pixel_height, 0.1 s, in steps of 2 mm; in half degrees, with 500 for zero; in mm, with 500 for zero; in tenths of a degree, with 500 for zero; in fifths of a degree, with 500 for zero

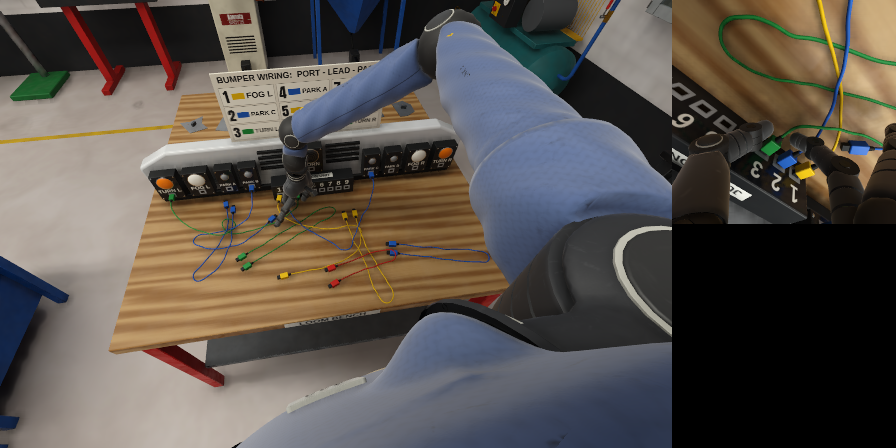R -141 855 752, -6 98 21, -67 11 -74, 76, tips 0 -25 176, 15 126 155, -15 19 178. Base. Head -30 53. Camera 1752, 0 80 60, 100 0 0

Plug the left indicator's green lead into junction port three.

R299201448500499497501t500500500m500500500 B500500500
